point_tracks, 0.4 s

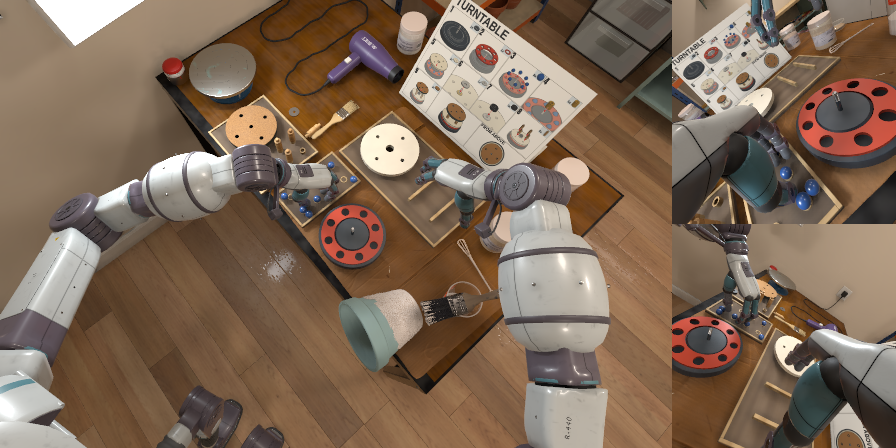R 248 -56 858, 2 34 94, -61 -75 28, 119, tips 21 -14 151, 30 130 153, 6 130 154. L -53 -71 991, 2 33 94, -90 41 -12, 35, tips 21 -31 153, 34 -86 154, 9 -85 154. Base. Camera 1695, -1 -34 -94
0: (457.5, 174.9, 0.745)
1: (463.4, 221.0, 0.839)
2: (422.1, 177.3, 0.877)
3: (0.021, -0.014, 0.151)
4: (0.030, 0.130, 0.153)
5: (0.006, 0.130, 0.154)
10: (311.7, 176.3, 0.878)
11: (305.9, 200.7, 0.987)
12: (324.5, 192.5, 0.994)
13: (0.021, -0.031, 0.153)
14: (0.034, -0.086, 0.154)
15: (0.009, -0.085, 0.154)
base: (0.000, 0.000, 0.000)

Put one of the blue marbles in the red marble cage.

0: (457.5, 174.8, 0.746)
1: (463.3, 220.9, 0.840)
2: (422.2, 177.2, 0.878)
3: (0.022, -0.014, 0.152)
4: (0.030, 0.130, 0.154)
10: (312.2, 176.9, 0.883)
11: (307.5, 200.7, 0.992)
12: (323.0, 194.0, 0.999)
13: (0.022, -0.037, 0.153)
14: (0.034, -0.079, 0.154)
15: (0.009, -0.080, 0.155)
